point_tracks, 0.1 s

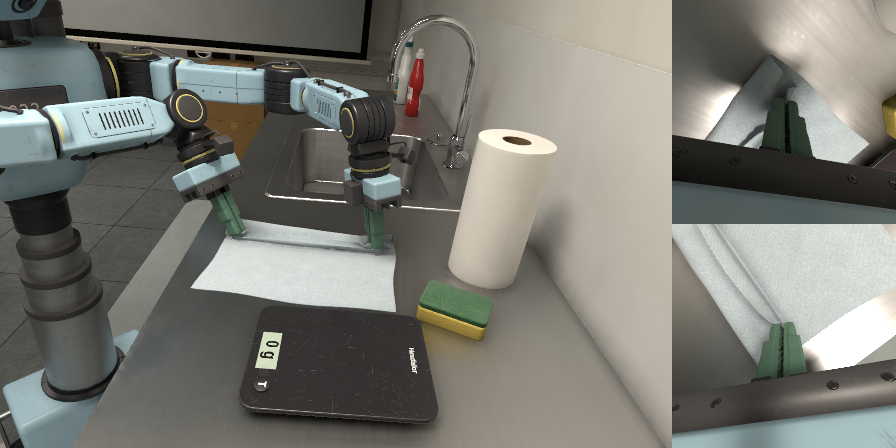R -176 5 786, 40 89 20, -48 39 -79, 2. L 69 28 779, 10 92 38, 41 31 -86, 2. Camera 1332, 8 -87 -48
0: (203.2, 163.0, 0.761)
1: (238.6, 223.6, 0.794)
2: (230.3, 228.6, 0.777)
10: (369.8, 172.6, 0.734)
11: (377.6, 241.3, 0.769)
12: (371.5, 236.9, 0.789)

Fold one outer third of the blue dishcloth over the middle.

0: (203.2, 163.3, 0.762)
1: (238.1, 224.0, 0.795)
2: (229.6, 229.1, 0.777)
10: (369.9, 173.3, 0.735)
11: (377.7, 241.5, 0.772)
12: (372.1, 237.7, 0.789)
